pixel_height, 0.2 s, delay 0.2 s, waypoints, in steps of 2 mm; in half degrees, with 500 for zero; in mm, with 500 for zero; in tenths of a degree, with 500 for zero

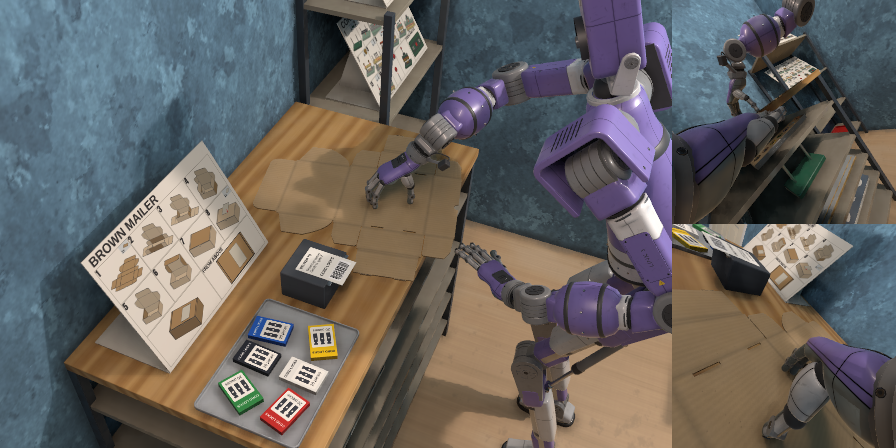R 140 1230 1403, -1 100 0, -99 -1 -15, 78, tips 15 -1 125, 21 90 126, 4 94 125, -12 94 122. L 359 1333 1208, -22 88 42, 42 47 -78, 30, tips 56 -104 74, 27 -144 97, 4 -153 102, -18 -145 97. Base. Camera 2067, 0 68 73, 100 0 0

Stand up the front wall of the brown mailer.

R391201416500500499484t500511501i500498500m500496500r500501500 L481283367500500500501t500500500i500499499m500500500r500500500 B500500500
